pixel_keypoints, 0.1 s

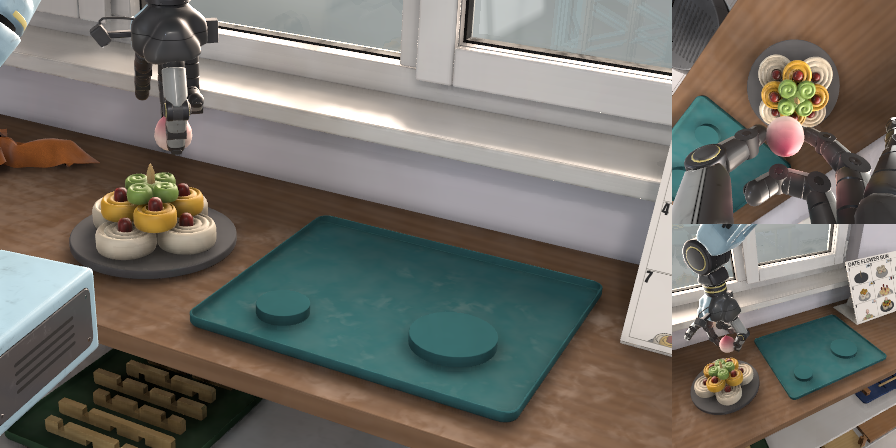R -225 -131 1531, -3 91 42, -24 -41 88, 44, tips 0 -34 176, 30 126 156, 0 34 180, -30 -25 119. Camera 716, 2 -91 -42

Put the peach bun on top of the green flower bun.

R317229505323365509319346501t500506499i500499501m500493499r500500500
